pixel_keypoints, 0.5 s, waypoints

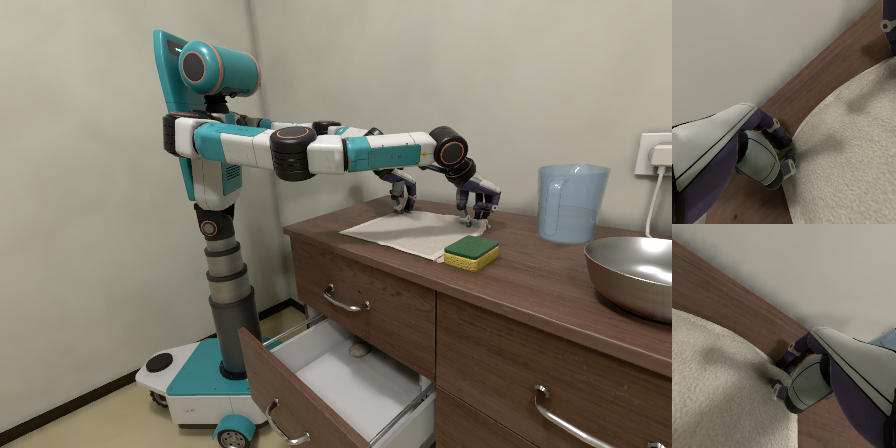R 336 -6 802, 10 95 30, 89 -22 40, 18, tips 16 34 119, 23 67 122, 7 67 121, -8 30 72, -17 31 64. L 199 -43 955, 8 95 30, -77 25 -58, 16, tips 16 -35 119, 23 -66 122, 6 -67 121, -8 -30 73, -16 -31 63. Camera 1097, -8 -95 -30

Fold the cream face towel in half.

R635423496630498499638494494t500506500i500494500m500495500r500499493l501500495 L564417495562480499568477492t500494499i500506500m500505500r500501493l500501495
